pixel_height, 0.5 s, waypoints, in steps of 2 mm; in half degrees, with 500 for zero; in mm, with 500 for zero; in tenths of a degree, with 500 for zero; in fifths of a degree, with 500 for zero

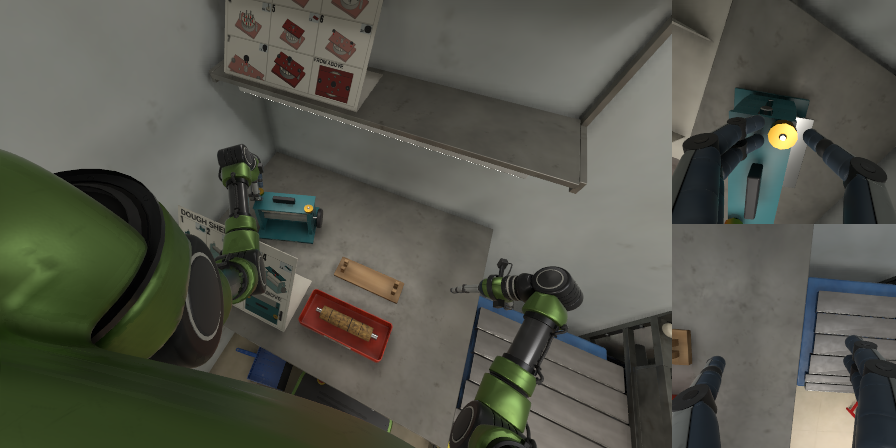R 427 805 261, 8 98 16, 96 -3 -27, 126, tips 0 -75 146, 12 74 147, -12 74 147. L -280 785 647, 0 100 0, 4 0 100, 42, tips 0 30 145, 12 -29 147, -12 -29 147. Base. Head 26 57. Camera 1808, 0 84 54, 100 0 0

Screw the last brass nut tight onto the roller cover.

R480296502 L258189512500496500492t500496500i500504500m500505500 B500500500 E499500
